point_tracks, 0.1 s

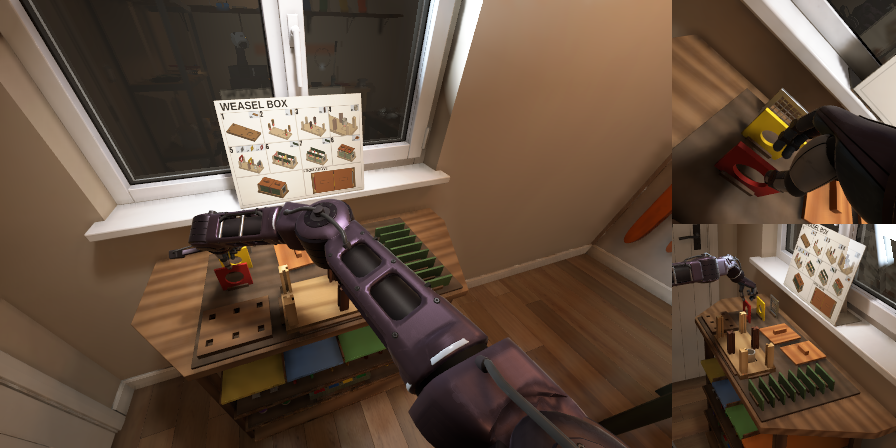R -294 102 641, 0 79 61, -30 -58 76, 22, tips 13 22 105, 20 57 105, 5 57 105, -9 34 56, -18 33 50. Base. Head -27 37. Camera 588, 0 -79 -61
0: (214.7, 225.8, 0.568)
1: (228.0, 265.4, 0.626)
2: (228.7, 254.8, 0.657)
3: (0.013, 0.022, 0.105)
4: (0.020, 0.057, 0.105)
5: (0.005, 0.057, 0.105)
6: (-0.009, 0.034, 0.056)
7: (-0.018, 0.033, 0.050)
base: (0.000, 0.000, 0.000)
head: (-0.476, 0.652)

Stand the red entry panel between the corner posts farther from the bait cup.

0: (215.6, 229.9, 0.573)
1: (228.7, 268.9, 0.630)
2: (229.4, 258.2, 0.662)
7: (-0.018, 0.033, 0.049)
head: (-0.474, 0.652)
